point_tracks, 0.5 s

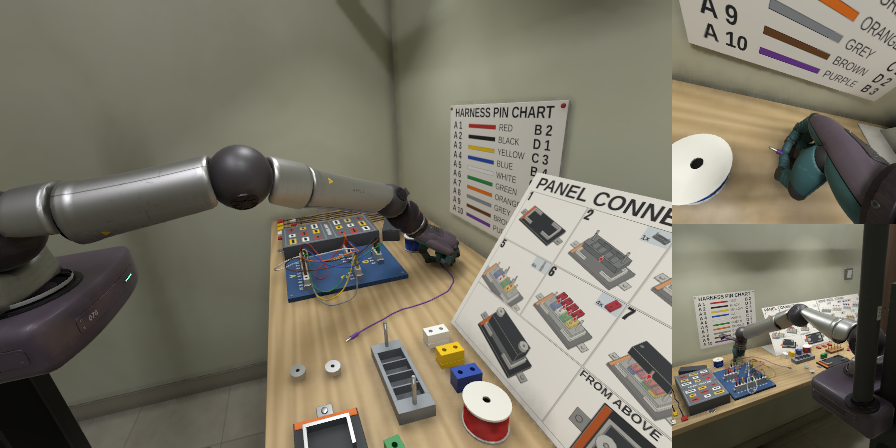R 269 104 807, 17 82 54, 97 -4 -24, 0, tips 18 38 105, 19 53 106, 6 43 67, -9 40 59, -21 39 54. Base. Camera 405, -12 -93 -35
0: (440.0, 225.2, 0.742)
1: (435.2, 263.3, 0.810)
2: (443.3, 263.2, 0.805)
3: (0.018, 0.038, 0.105)
4: (0.019, 0.053, 0.106)
5: (0.006, 0.043, 0.067)
6: (-0.009, 0.040, 0.059)
7: (-0.021, 0.039, 0.054)
base: (0.000, 0.000, 0.000)

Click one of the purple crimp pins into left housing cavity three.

0: (439.7, 217.8, 0.736)
1: (434.8, 256.8, 0.803)
2: (442.9, 256.7, 0.799)
3: (0.019, 0.047, 0.100)
4: (0.021, 0.044, 0.101)
5: (0.006, 0.045, 0.063)
6: (-0.010, 0.042, 0.057)
7: (-0.021, 0.040, 0.052)
